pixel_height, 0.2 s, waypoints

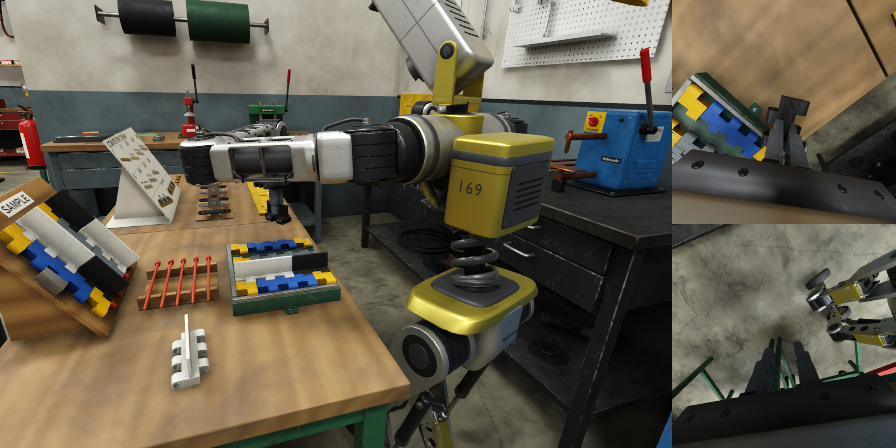R 252 259 1085, 0 100 0, 23 0 -97, 28. L -156 308 965, 2 100 4, 61 -4 79, 4. Base. Camera 412, 1 34 94, 100 -2 0

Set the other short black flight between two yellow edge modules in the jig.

R417183153500500500500 L264213113503453498496 B500500499
